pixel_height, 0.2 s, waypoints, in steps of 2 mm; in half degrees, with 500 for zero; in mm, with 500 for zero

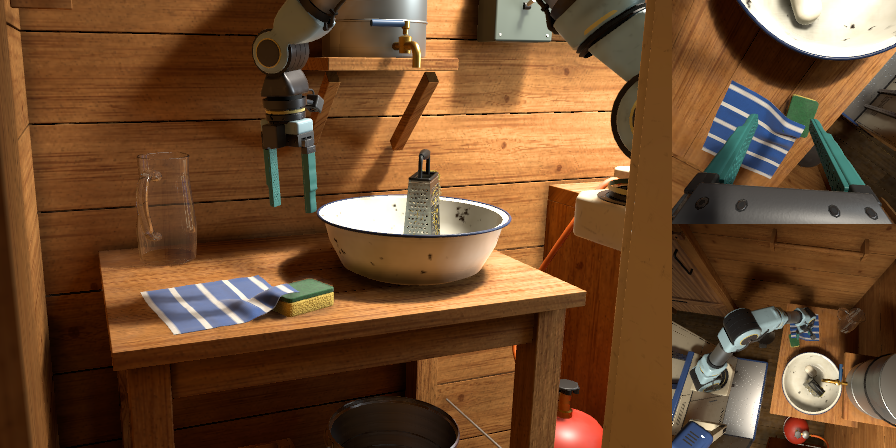R -71 225 1127, 6 100 8, 78 0 -63, 68. Camera 1190, 0 23 97, 100 -1 0

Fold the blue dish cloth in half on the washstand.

R267209480498512502500
